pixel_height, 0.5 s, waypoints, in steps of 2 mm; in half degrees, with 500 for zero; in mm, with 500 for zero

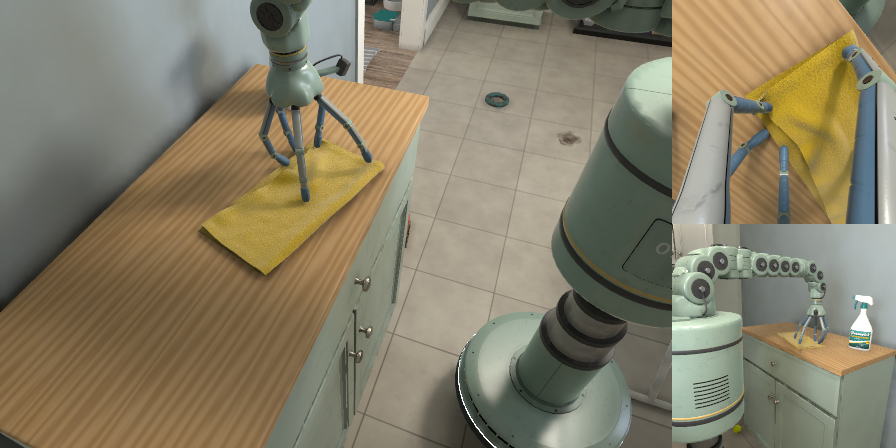R -73 559 697, 5 100 4, -54 6 -84, 118, tips 0 -38 191, 117 -38 180, 70 96 182, -23 31 191, -30 -10 191. Camera 1484, -2 74 68, 100 3 0

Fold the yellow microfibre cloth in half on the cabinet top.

R305155461500500500502t500501499i504499498m502503498r501500500
